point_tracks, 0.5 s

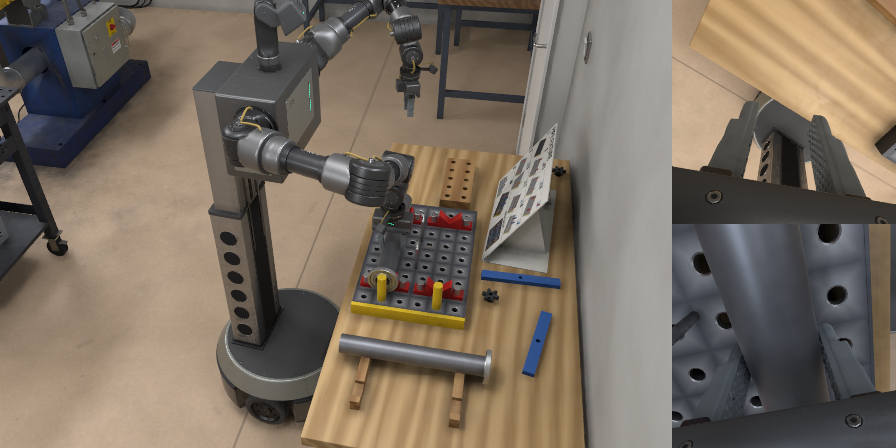R 165 67 1952, 3 77 64, -97 -13 20, 51. L 248 -390 2267, 3 77 64, 14 63 -77, 39. Base. Camera 2238, -3 -77 -64
0: (392.0, 213.8, 1.876)
1: (403.0, 247.3, 1.945)
2: (379.2, 244.1, 1.959)
10: (409.0, 76.6, 2.191)
11: (409.6, 113.0, 2.244)
12: (405.8, 104.3, 2.290)
base: (0.000, 0.000, 0.000)

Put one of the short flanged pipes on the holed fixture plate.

0: (391.5, 214.5, 1.875)
1: (405.9, 248.5, 1.942)
2: (375.4, 244.5, 1.960)
10: (408.8, 76.5, 2.191)
11: (409.4, 112.9, 2.244)
12: (405.6, 104.3, 2.290)
